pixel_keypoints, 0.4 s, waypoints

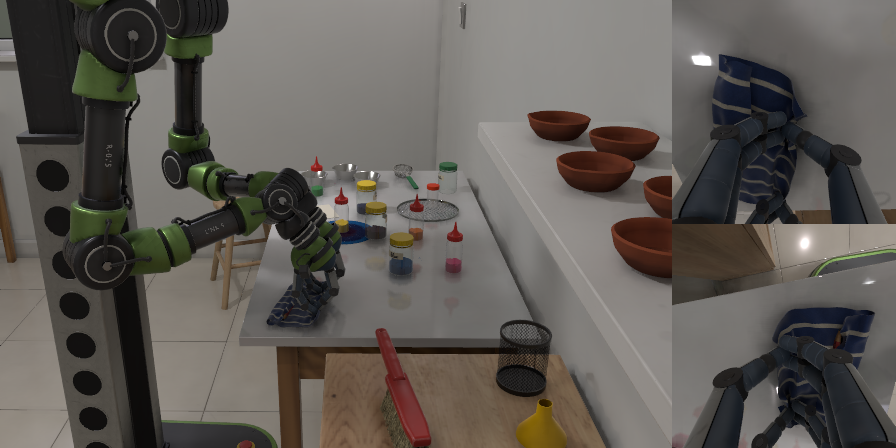R -40 169 1450, 4 93 37, -99 0 12, 0, tips 0 -2 142, 12 3 145, -12 4 145. L -31 138 1560, 2 93 37, 99 2 -12, 0, tips 0 6 142, 12 -6 144, -12 -6 144. Base. Camera 728, -1 -93 -37

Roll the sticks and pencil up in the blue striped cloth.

R470532498481611497470612498t500507497i500494497m500493497 L479509497487585497479584497t500495498i500502500m500503499 B500500500
